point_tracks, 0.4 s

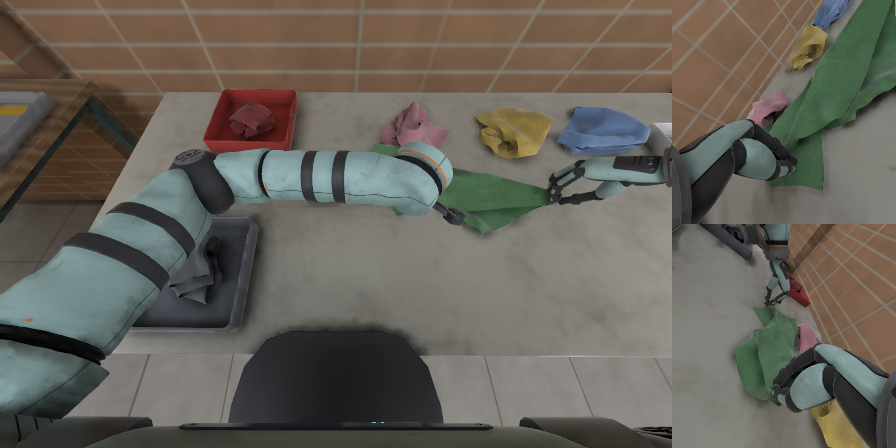R 408 -45 409, 0 45 89, -77 -57 29, 0, tips 13 36 102, 17 48 104, 3 48 104. L 143 -62 480, 1 41 91, -35 86 -38, 0, tips 11 -38 104, 18 -42 105, 3 -41 105. Base. Head 0 49. Camera 446, 0 -46 -89
0: (640.4, 148.7, 0.302)
1: (566.6, 201.1, 0.407)
2: (554.9, 195.1, 0.412)
3: (0.013, 0.036, 0.102)
4: (0.017, 0.048, 0.104)
5: (0.003, 0.048, 0.104)
10: (421.7, 155.3, 0.371)
11: (401.5, 197.8, 0.476)
12: (403.7, 190.2, 0.484)
13: (0.011, -0.038, 0.104)
14: (0.018, -0.042, 0.105)
15: (0.003, -0.041, 0.105)
base: (0.000, 0.000, 0.000)
head: (0.000, 0.849)

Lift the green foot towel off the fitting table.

0: (640.2, 148.7, 0.303)
1: (566.5, 201.1, 0.407)
2: (554.8, 195.1, 0.413)
3: (0.014, 0.046, 0.098)
4: (0.017, 0.040, 0.101)
5: (0.004, 0.046, 0.103)
10: (418.5, 160.8, 0.383)
11: (399.5, 201.2, 0.488)
12: (401.6, 193.7, 0.496)
13: (0.013, -0.032, 0.104)
14: (0.018, -0.048, 0.106)
15: (0.003, -0.047, 0.105)
